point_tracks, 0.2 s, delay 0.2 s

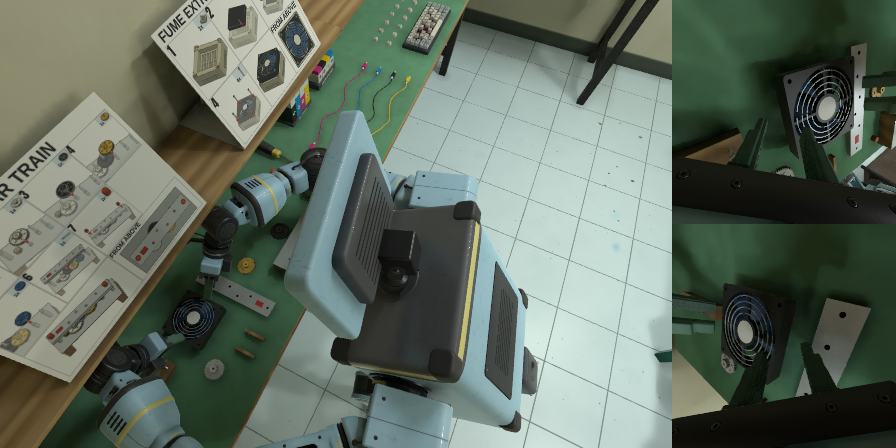R -341 175 1089, -26 85 46, -6 -49 87, 40. L -412 303 1019, 25 4 97, 71 -68 -16, 40. Base. Camera 1892, 0 -48 -88
0: (214.0, 251.7, 1.033)
1: (206.1, 295.2, 1.063)
2: (210.9, 281.1, 1.115)
10: (137.4, 356.7, 0.903)
11: (179.5, 335.6, 1.015)
12: (164.0, 350.7, 1.024)
base: (0.000, 0.000, 0.000)

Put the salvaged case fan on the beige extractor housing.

0: (213.1, 252.4, 1.031)
1: (202.2, 295.0, 1.061)
2: (213.6, 282.5, 1.113)
10: (138.2, 358.1, 0.903)
11: (177.4, 332.3, 1.015)
12: (167.2, 352.1, 1.023)
